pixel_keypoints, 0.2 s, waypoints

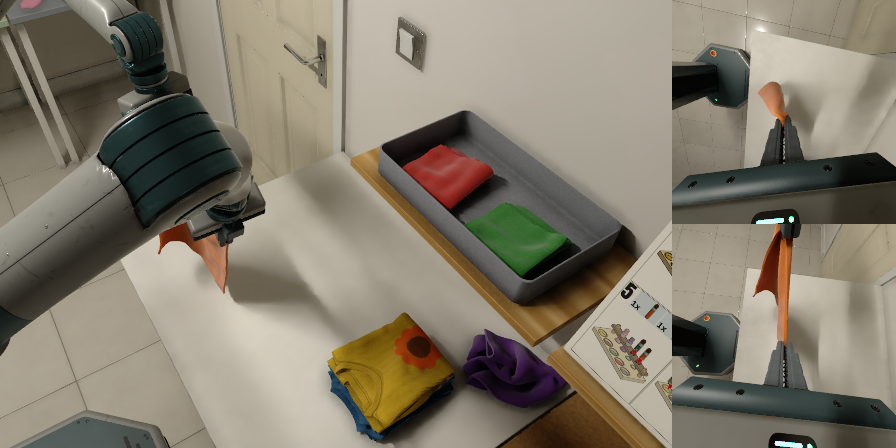R -211 26 1116, -18 33 93, 87 -38 30, 3. L -319 -125 1180, 8 75 65, 62 -55 55, 3. Base. Camera 1115, 0 -69 -73

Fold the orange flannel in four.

R383472493379522488392513490 L323334509343409506336416509 B500500500
